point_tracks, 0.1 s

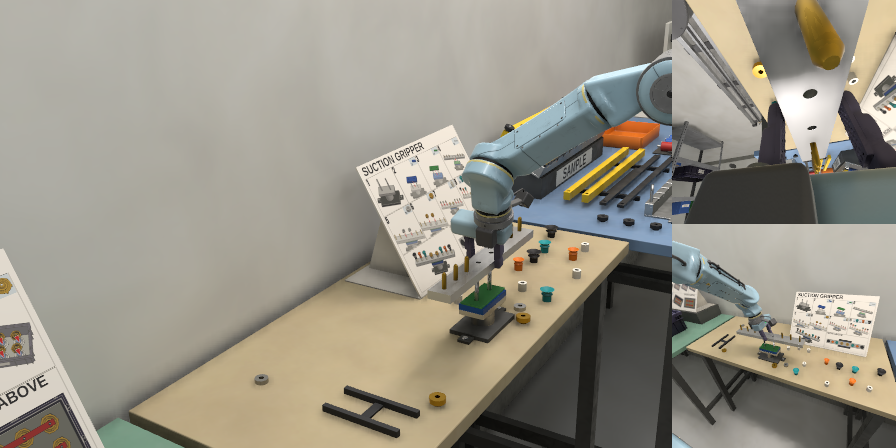R 293 67 1461, 15 82 56, -82 -21 53, 44. Base. Camera 715, -5 -94 -34
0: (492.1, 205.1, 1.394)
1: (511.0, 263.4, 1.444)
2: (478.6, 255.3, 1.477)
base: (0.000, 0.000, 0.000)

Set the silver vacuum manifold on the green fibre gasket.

0: (491.5, 208.0, 1.392)
1: (508.0, 265.4, 1.446)
2: (480.4, 258.1, 1.475)
